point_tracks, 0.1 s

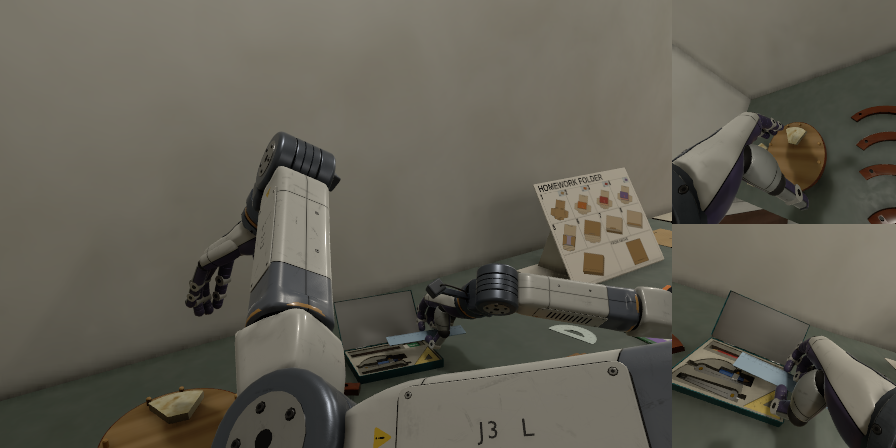R 178 230 1001, -30 87 39, -22 -46 86, 11, tips 18 28 106, 17 64 108, 6 43 69, -10 41 61, -21 40 55. L -120 115 667, 4 96 26, 87 9 -48, 96, tips 15 12 123, 21 -106 124, 4 -106 125, -13 -107 122, -28 -104 102. Base. Camera 1296, -4 -96 -26
0: (446.1, 288.1, 0.954)
1: (426.1, 341.8, 0.988)
2: (420.4, 331.6, 1.015)
3: (0.018, 0.028, 0.106)
4: (0.017, 0.064, 0.108)
5: (0.006, 0.043, 0.069)
6: (-0.010, 0.041, 0.061)
7: (-0.021, 0.040, 0.055)
10: (237.2, 222.6, 0.636)
11: (280.8, 316.4, 0.639)
12: (213.2, 301.4, 0.695)
13: (0.015, 0.012, 0.123)
14: (0.021, -0.106, 0.124)
15: (0.004, -0.106, 0.125)
16: (-0.013, -0.107, 0.122)
17: (-0.028, -0.104, 0.102)
base: (0.000, 0.000, 0.000)

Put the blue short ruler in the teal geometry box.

0: (424.0, 290.2, 0.960)
1: (402.7, 340.8, 1.001)
2: (397.8, 331.1, 1.024)
3: (0.017, 0.030, 0.105)
4: (0.018, 0.061, 0.107)
10: (237.2, 222.7, 0.636)
11: (280.8, 316.4, 0.639)
12: (213.3, 301.4, 0.695)
